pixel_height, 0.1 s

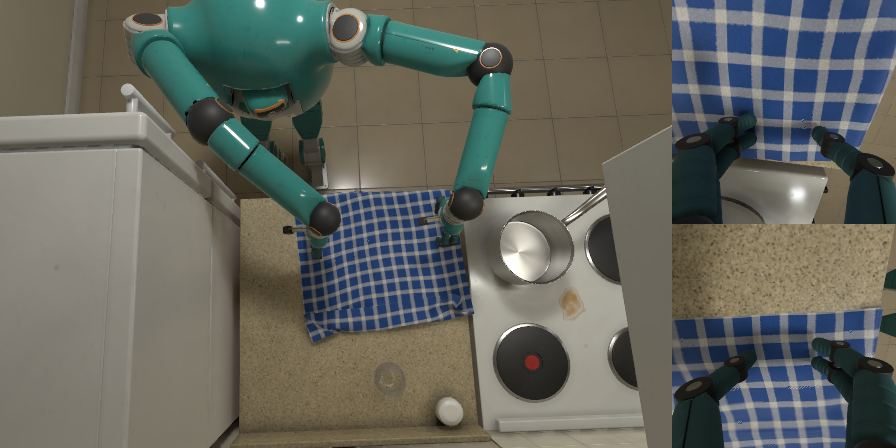R -70 1124 186, -16 99 1, -13 -3 99, 60, tips 0 -39 146, 12 38 147, -12 38 147. L 271 1131 217, 0 100 0, -13 0 99, 60, tips 0 39 145, 12 -38 147, -12 -38 147. Camera 1152, -1 98 19, 100 1 0

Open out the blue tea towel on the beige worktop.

R313236027500500502501t500499500i500500500m500500500 L440225022500500500501t500501500i500500500m500499499
